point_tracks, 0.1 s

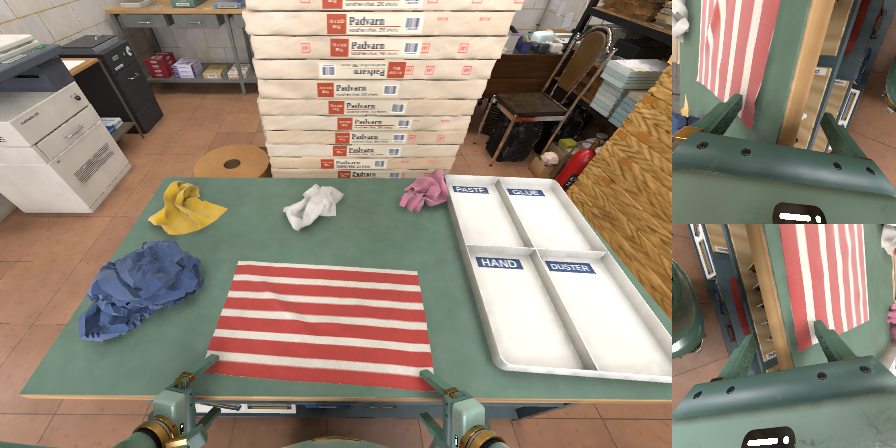R 185 353 558, -33 -3 94, 0 -100 -3, 80. L -263 348 585, 26 -7 96, 0 100 8, 110. Base. Head 0 48. Camera 1458, 0 -67 -74
0: (473.5, 442.5, 0.445)
1: (425.4, 420.4, 0.559)
2: (426.1, 372.0, 0.556)
10: (162.9, 430.9, 0.470)
11: (212.7, 414.4, 0.590)
12: (210.6, 356.5, 0.580)
base: (0.000, 0.000, 0.000)
head: (0.001, 0.836)

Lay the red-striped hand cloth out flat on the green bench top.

0: (472.3, 444.7, 0.446)
1: (424.2, 423.1, 0.560)
2: (425.0, 374.4, 0.558)
10: (163.2, 431.7, 0.471)
11: (212.5, 417.2, 0.589)
12: (211.4, 358.7, 0.583)
head: (0.000, 0.836)
